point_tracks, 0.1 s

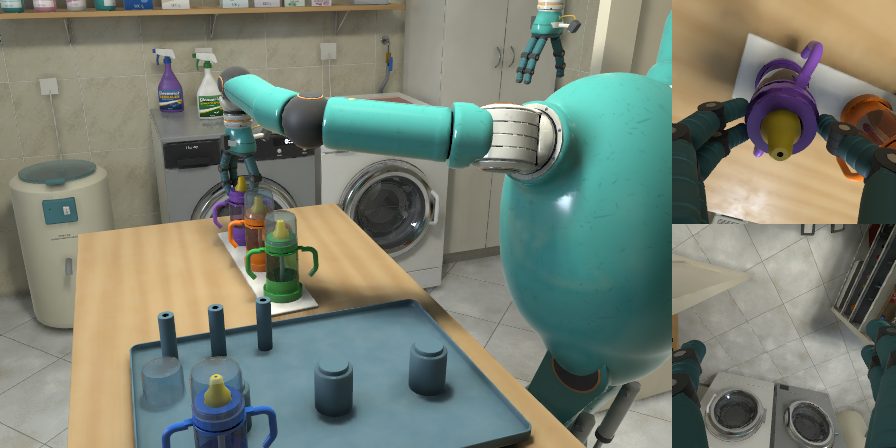R 500 -363 1553, 0 93 37, -79 23 -57, 126, tips 0 -75 146, 12 74 147, -12 74 147. L -205 -71 1405, 0 93 37, 65 28 -71, 52, tips 0 34 145, 12 -35 146, -12 -35 146. Base. Camera 580, 0 -93 -37
0: (547.8, 21.5, 1.508)
1: (559.3, 70.4, 1.595)
2: (523.0, 76.2, 1.511)
3: (0.000, -0.075, 0.146)
4: (0.012, 0.074, 0.147)
5: (-0.012, 0.074, 0.147)
10: (238.2, 137.0, 1.361)
11: (250.6, 194.7, 1.379)
12: (232.5, 186.8, 1.430)
13: (0.000, 0.034, 0.145)
14: (0.012, -0.035, 0.146)
15: (-0.012, -0.035, 0.146)
base: (0.000, 0.000, 0.000)

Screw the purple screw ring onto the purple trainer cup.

0: (547.6, 21.5, 1.508)
1: (559.1, 70.4, 1.595)
2: (522.8, 76.3, 1.512)
10: (238.3, 138.1, 1.362)
11: (248.8, 194.9, 1.385)
12: (234.5, 188.8, 1.426)
13: (0.000, 0.017, 0.142)
14: (0.012, -0.017, 0.143)
15: (-0.012, -0.023, 0.144)
